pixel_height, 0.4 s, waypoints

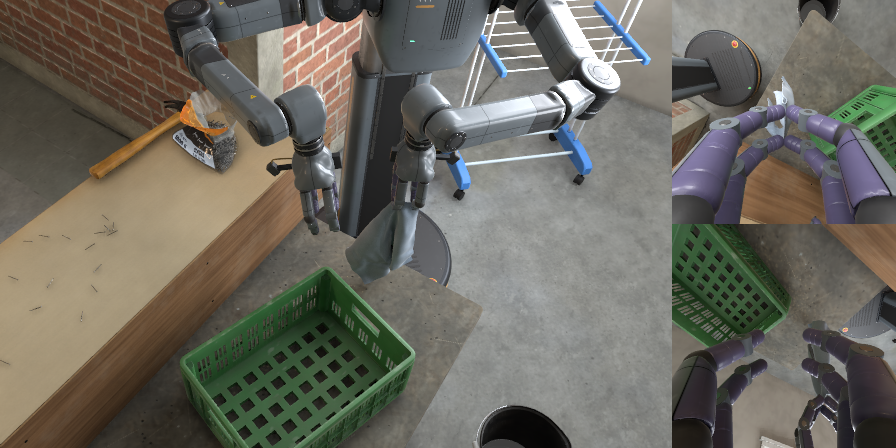R 44 1025 899, 22 97 -13, -1 14 99, 47, tips 22 -33 176, 22 33 176, -22 33 176, -22 -33 176. L 229 1055 984, 0 100 0, -3 0 -100, 0, tips 22 11 175, 22 -8 174, -22 -8 174, -22 9 175. Camera 1354, 5 76 65, 100 -7 0

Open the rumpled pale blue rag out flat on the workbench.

R359213348502526486504t500498500i500502500m500502500r500496500 L449209364499545500500t500490496i500515493m500515494r500484493
